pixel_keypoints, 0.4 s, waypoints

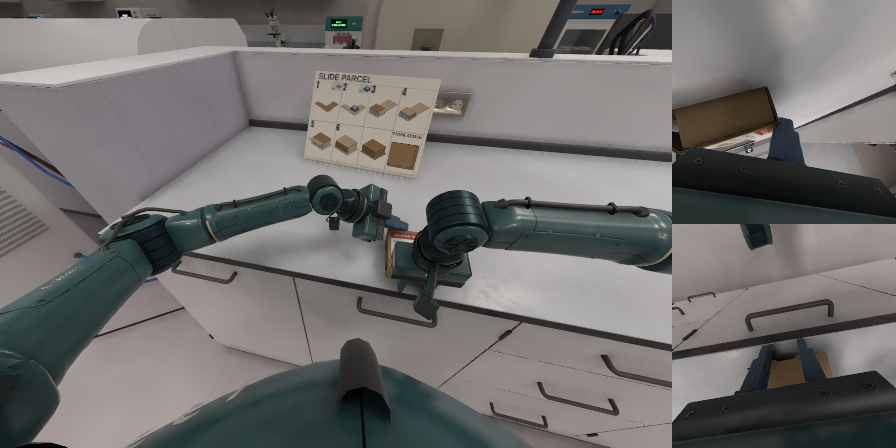R 152 123 439, 3 60 80, -99 -12 13, 36. L 152 6 518, 83 29 47, 16 -94 30, 0. Base. Camera 1302, 0 -74 -68

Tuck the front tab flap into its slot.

R594543512588590511562585510 L524479505564497507564513503 B500500500
